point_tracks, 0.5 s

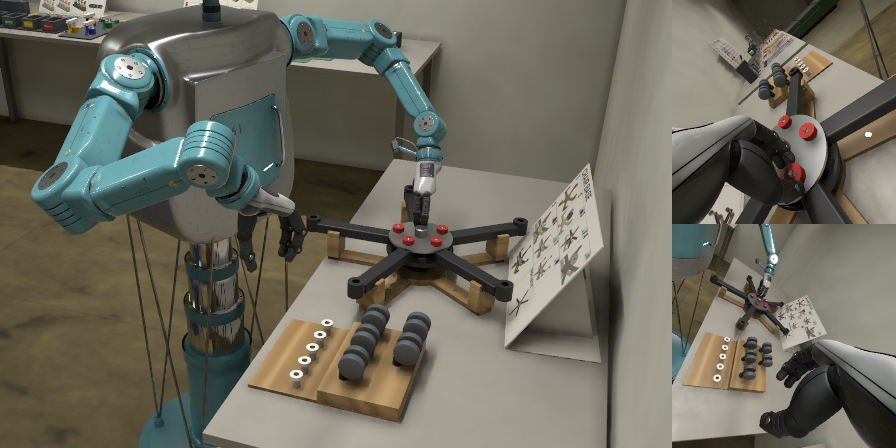R -101 49 1152, -2 89 46, 77 -27 57, 46, tips 15 16 125, 23 77 125, 6 77 126. L 204 -14 1850, -1 90 44, 8 -44 90, 26, tips 16 -26 125, 24 -65 125, 6 -68 124. Base. Camera 941, 2 -89 -46
0: (266.8, 183.1, 1.097)
1: (250.0, 262.4, 1.133)
2: (286.0, 249.3, 1.171)
3: (0.015, 0.016, 0.125)
4: (0.023, 0.077, 0.125)
5: (0.006, 0.077, 0.126)
10: (422.5, 171.3, 1.798)
11: (419.1, 213.2, 1.871)
12: (419.5, 221.3, 1.830)
13: (0.016, -0.026, 0.125)
14: (0.024, -0.065, 0.125)
15: (0.006, -0.068, 0.124)
base: (0.000, 0.000, 0.000)

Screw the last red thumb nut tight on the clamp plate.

0: (267.6, 183.3, 1.097)
1: (250.7, 262.6, 1.133)
2: (286.8, 249.5, 1.170)
10: (421.5, 175.7, 1.800)
11: (418.2, 218.7, 1.866)
12: (417.0, 222.7, 1.847)
13: (0.015, -0.030, 0.124)
14: (0.023, -0.055, 0.125)
15: (0.007, -0.060, 0.125)
